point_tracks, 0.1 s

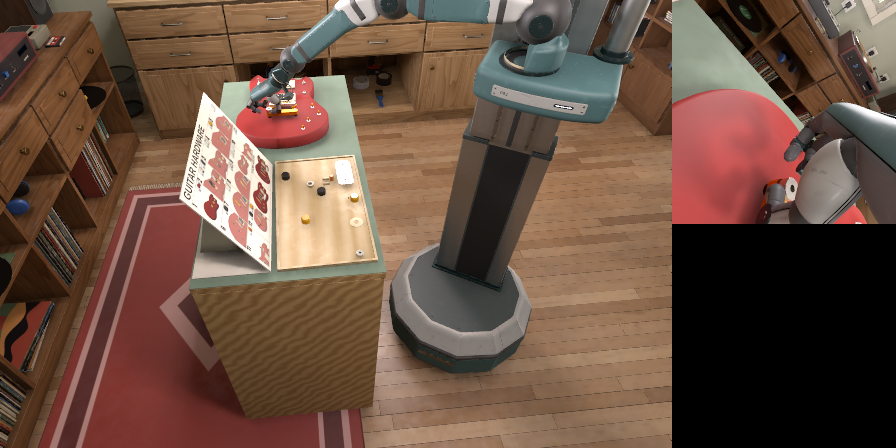R -232 -367 1479, 4 51 86, -100 -5 8, 17, tips 17 24 106, 17 70 108, 6 44 74. Base. Camera 1728, -2 -69 -72
0: (258.5, 84.7, 1.376)
1: (270.9, 113.0, 1.477)
2: (259.9, 112.7, 1.480)
3: (0.017, 0.024, 0.106)
4: (0.017, 0.070, 0.108)
5: (0.006, 0.044, 0.074)
base: (0.000, 0.000, 0.000)

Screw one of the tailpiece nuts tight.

0: (258.8, 84.4, 1.378)
1: (271.2, 112.6, 1.479)
2: (260.1, 112.3, 1.482)
5: (0.006, 0.044, 0.073)
base: (0.000, 0.000, -0.001)
